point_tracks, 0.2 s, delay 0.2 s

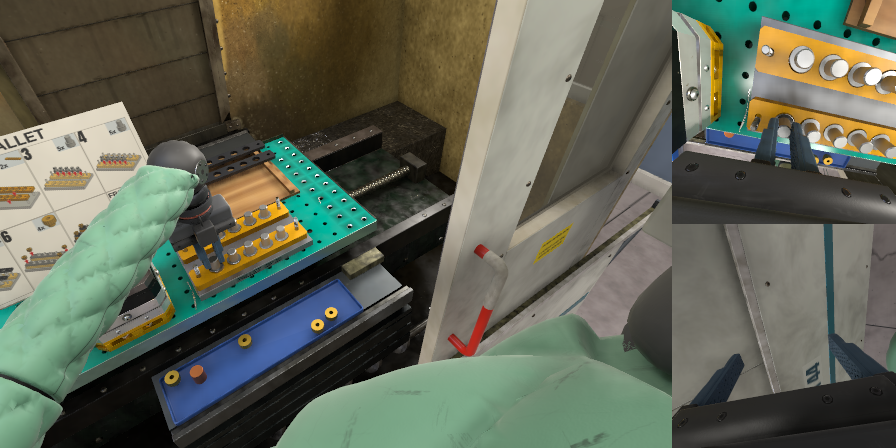R 547 308 862, -44 -4 90, 40 89 23, 110. L -235 66 753, 4 72 69, 83 -41 38, 16. Base. Camera 1568, -4 -72 -70
0: (649.3, 386.9, 0.755)
1: (578.2, 340.0, 0.847)
2: (593.1, 388.0, 0.878)
10: (193.5, 210.8, 0.670)
11: (220.7, 253.3, 0.760)
12: (202.6, 261.8, 0.746)
base: (0.000, 0.000, 0.000)

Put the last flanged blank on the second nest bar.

0: (649.4, 386.8, 0.755)
1: (578.3, 339.9, 0.847)
2: (593.2, 388.0, 0.878)
10: (194.0, 212.0, 0.672)
11: (224.7, 252.5, 0.765)
12: (199.2, 264.5, 0.745)
